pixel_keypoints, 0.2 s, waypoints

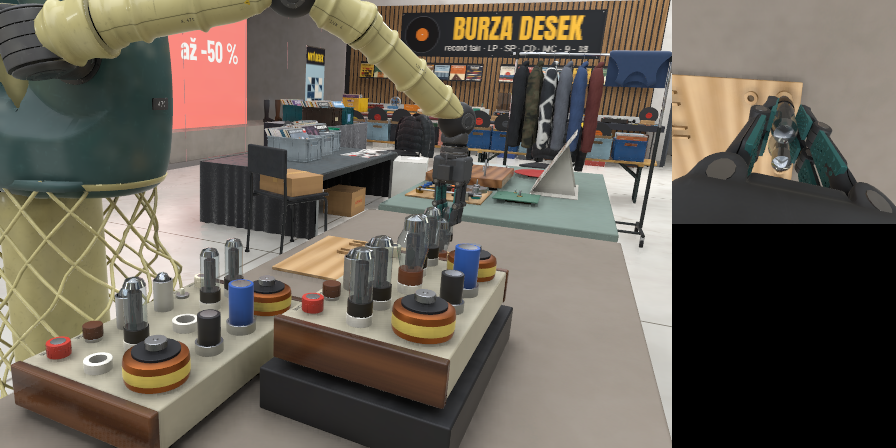R 274 -20 1299, -4 97 25, 79 18 -58, 26. Base. Camera 409, 4 -97 -25

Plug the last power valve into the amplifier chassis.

R617388491609460485616462497 B500500500
